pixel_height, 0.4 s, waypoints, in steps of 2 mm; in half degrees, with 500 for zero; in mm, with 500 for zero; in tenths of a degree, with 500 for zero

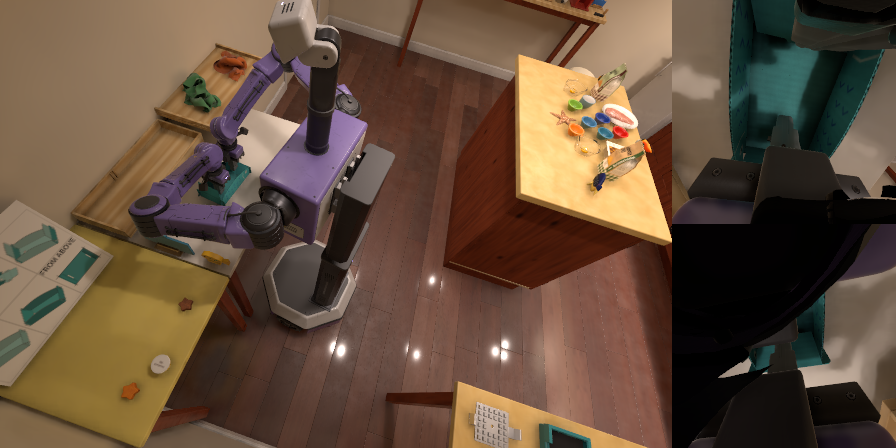R -290 1017 817, 0 100 0, -92 0 39, 0. L -333 1051 719, -1 100 0, 92 1 -39, 0. Base. Camera 1865, 11 86 49, 99 -13 0

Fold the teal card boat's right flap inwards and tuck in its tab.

R234169410500500500500 L220190405500500500501 B500500500
